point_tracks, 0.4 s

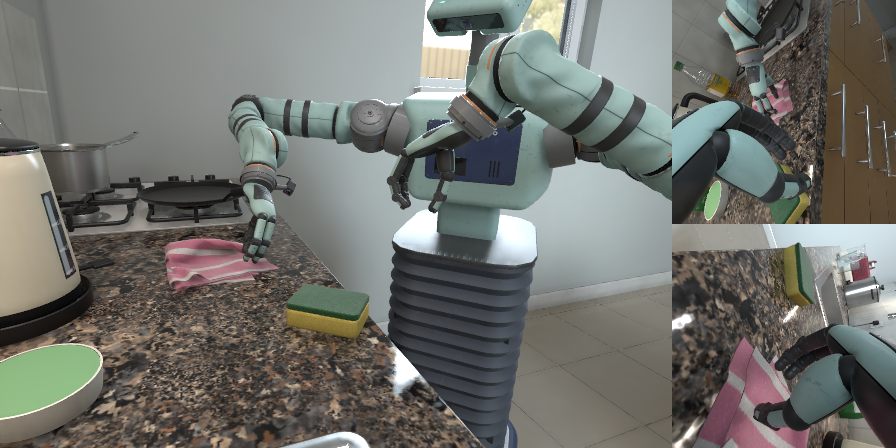R -146 47 677, -35 93 5, 42 21 -88, 37, tips 12 15 105, 18 64 105, 3 65 106. L 117 -30 559, -10 97 20, 88 18 -44, 26, tips 13 -20 104, 17 -59 106, 4 -59 106. Camera 266, 2 -96 -28
0: (273.2, 184.2, 0.671)
1: (245.1, 246.2, 0.702)
2: (253.0, 255.3, 0.652)
3: (0.012, 0.015, 0.105)
4: (0.018, 0.064, 0.105)
5: (0.003, 0.065, 0.106)
10: (431.5, 113.1, 0.535)
11: (434.9, 203.9, 0.549)
12: (402.9, 198.7, 0.569)
13: (0.013, -0.020, 0.104)
14: (0.017, -0.059, 0.106)
15: (0.004, -0.059, 0.106)

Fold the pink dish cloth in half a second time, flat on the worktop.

0: (273.1, 188.7, 0.672)
1: (245.2, 250.3, 0.704)
2: (253.1, 259.8, 0.653)
3: (0.013, 0.015, 0.105)
5: (0.003, 0.064, 0.106)
10: (431.5, 113.0, 0.535)
11: (435.0, 203.8, 0.549)
12: (402.9, 198.5, 0.569)
13: (0.013, -0.020, 0.105)
15: (0.004, -0.058, 0.105)
